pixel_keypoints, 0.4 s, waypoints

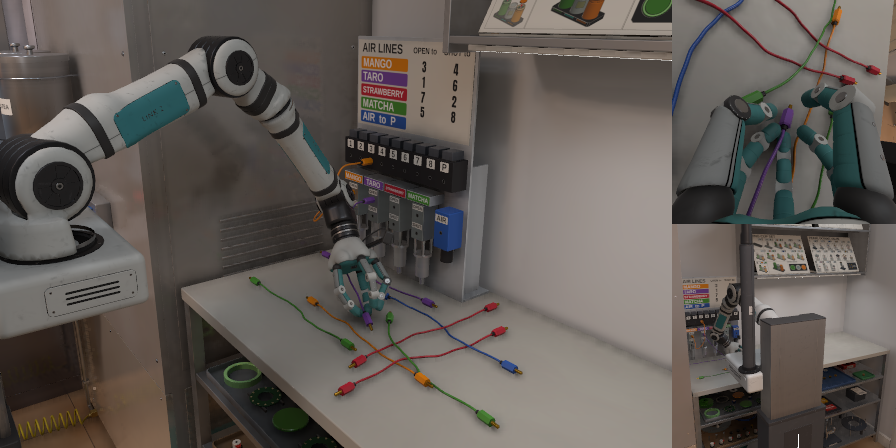R 61 172 1247, 25 91 -33, -97 24 -8, 29, tips 0 -26 146, 42 -14 146, 15 20 147, -10 13 147, -11 -4 147. Base. Camera 594, 0 -95 -32

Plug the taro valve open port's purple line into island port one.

R513543500536619500520626501t500512500i492502502m495493500r500500500l500500500
